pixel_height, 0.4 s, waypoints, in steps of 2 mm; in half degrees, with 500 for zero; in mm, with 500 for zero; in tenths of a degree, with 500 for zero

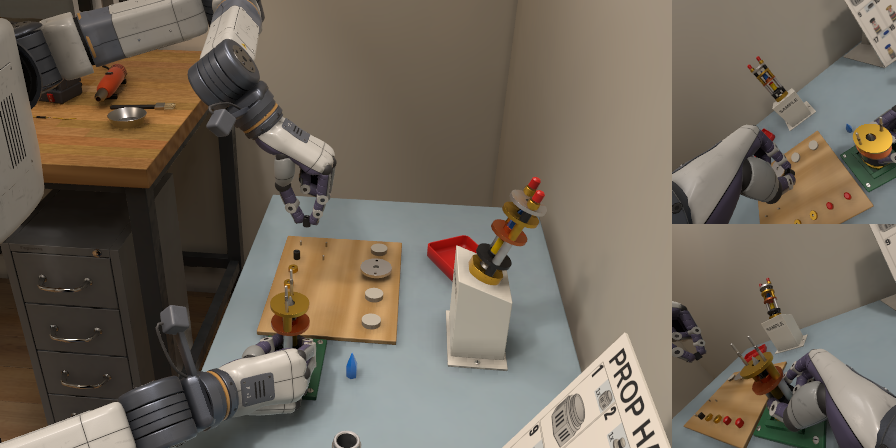R -57 611 744, 15 36 92, 99 -12 -12, 7, tips 22 31 124, 17 63 125, 6 43 72, -10 40 64, -21 39 58. L -37 492 884, 2 100 0, -99 3 11, 0, tips 15 -35 124, 16 -56 126, 6 -45 63, -10 -42 56, -22 -42 51. Base. Camera 1475, 0 50 87, 100 -1 0

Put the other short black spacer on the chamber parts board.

R289352425498500502501t493499500i498500500m500500500r500500500l500500499 L319216465500500500500t501489496i502514495m500500500r500500501l500500500 B500500500
